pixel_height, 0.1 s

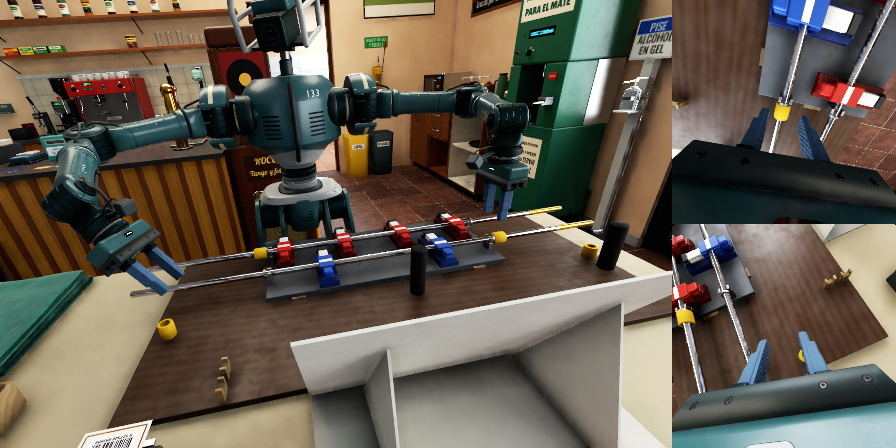R -340 321 481, 62 78 -8, -6 -5 -100, 41. L 355 313 674, 1 100 -1, -18 1 98, 41. Base. Camera 438, -3 43 90, 100 7 0

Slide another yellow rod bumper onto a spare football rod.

R153298097502501477500 L494210125 B500500500
